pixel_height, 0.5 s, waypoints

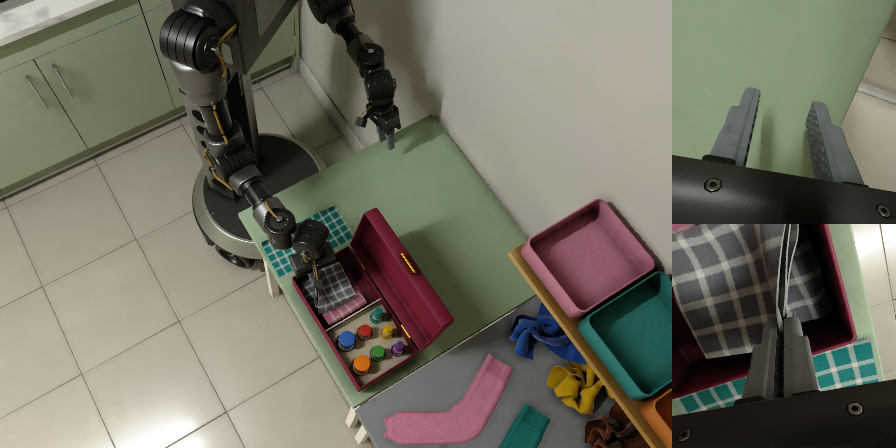R -1 1672 584, 4 99 -10, -92 0 -40, 3. L 209 1691 1016, 19 93 -30, -49 36 80, 36. Base. Camera 1753, 3 91 40, 100 -3 0

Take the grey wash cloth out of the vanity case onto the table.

R314269126479438499497 L386140062 B500500500
